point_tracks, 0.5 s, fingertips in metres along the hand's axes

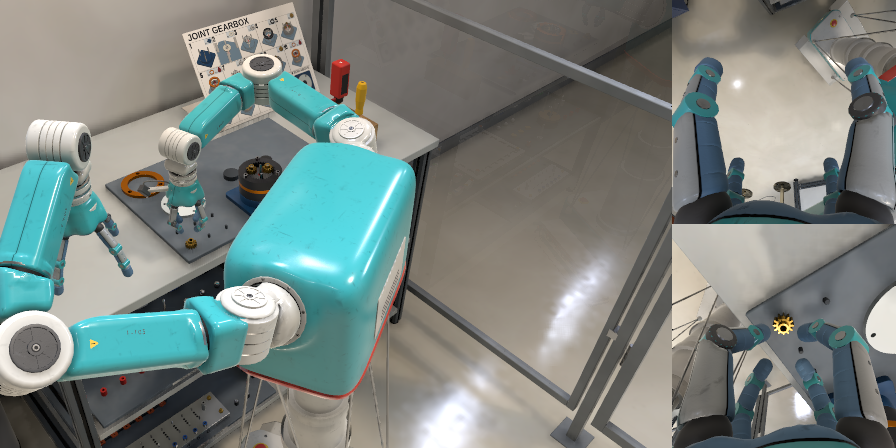R -346 -2 1550, -6 76 64, 52 -52 68, 38, tips 0 -26 123, 25 0 123, 0 25 123, -25 0 123. L -397 54 1057, -6 77 64, 33 -59 74, 126, tips 0 73 123, 73 0 123, 0 -73 123, -73 0 123. Base. Camera 1947, 6 -77 -64
0: (182.8, 180.7, 1.473)
1: (178.8, 228.6, 1.530)
2: (195.3, 215.7, 1.569)
3 thumb: (0.000, -0.026, 0.123)
4 index: (0.025, 0.000, 0.123)
5 middle: (0.000, 0.025, 0.123)
6 ring: (-0.025, 0.000, 0.123)
10: (71.6, 197.6, 0.981)
11: (112.5, 229.7, 1.111)
12: (57.0, 287.4, 1.003)
13 thumb: (0.000, 0.073, 0.123)
14 index: (0.073, 0.000, 0.123)
15 middle: (0.000, -0.073, 0.123)
16 ring: (-0.073, 0.000, 0.123)
base: (0.000, 0.000, 0.000)

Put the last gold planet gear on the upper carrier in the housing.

0: (184.9, 192.1, 1.494)
1: (180.7, 238.9, 1.551)
2: (197.0, 225.9, 1.590)
3 thumb: (0.000, -0.025, 0.123)
